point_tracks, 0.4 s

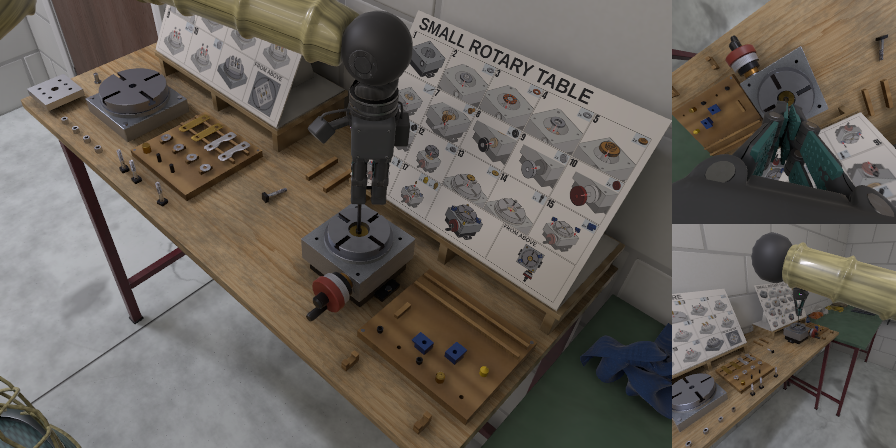R 48 -49 903, 0 70 71, 1 -71 70, 4. Base. Camera 1650, 0 -70 -71
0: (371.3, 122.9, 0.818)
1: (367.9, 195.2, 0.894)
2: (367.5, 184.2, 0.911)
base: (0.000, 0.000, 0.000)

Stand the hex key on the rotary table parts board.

0: (371.1, 120.1, 0.816)
1: (367.9, 191.8, 0.894)
2: (366.7, 182.6, 0.908)
